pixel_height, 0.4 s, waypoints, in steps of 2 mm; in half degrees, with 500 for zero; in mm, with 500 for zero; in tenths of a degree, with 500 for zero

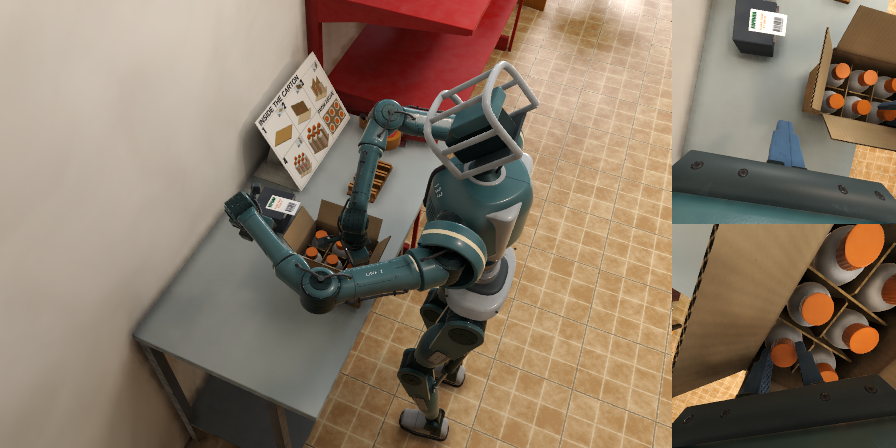R 33 1418 986, 0 100 0, -35 -1 94, 32. L -218 1315 1025, 14 94 31, 91 0 -42, 0. Base. Camera 2432, -1 78 63, 100 1 0

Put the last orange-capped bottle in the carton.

R353267506500501500515 L262233558 B500500500
